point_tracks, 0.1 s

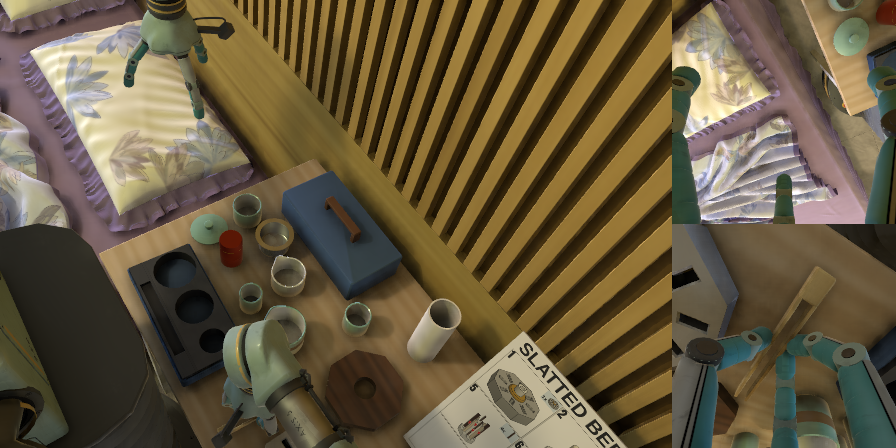R -131 301 923, -13 56 82, -52 -74 43, 11, tips 0 -20 147, 8 7 144, -9 7 144. L -283 -253 1007, -13 56 82, 57 72 -40, 142, tips 0 82 147, 71 -41 147, -71 -41 147. Camera 1741, 13 -56 -82
0: (255.8, 382.5, 0.825)
1: (259.3, 415.4, 0.916)
2: (250.4, 398.6, 0.929)
3: (0.000, -0.020, 0.147)
4: (0.008, 0.007, 0.144)
5: (-0.009, 0.007, 0.144)
10: (168.6, 24.0, 0.909)
11: (197.5, 110.1, 0.974)
12: (156.1, 54.1, 1.039)
13: (0.000, 0.082, 0.147)
14: (0.071, -0.041, 0.147)
15: (-0.071, -0.041, 0.147)

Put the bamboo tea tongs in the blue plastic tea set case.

0: (252.7, 372.6, 0.802)
1: (255.2, 404.2, 0.895)
2: (248.8, 393.3, 0.904)
3: (0.000, -0.008, 0.142)
4: (0.009, -0.001, 0.143)
5: (-0.010, -0.001, 0.143)
10: (168.5, 24.0, 0.908)
11: (197.4, 110.1, 0.974)
12: (156.1, 54.1, 1.039)
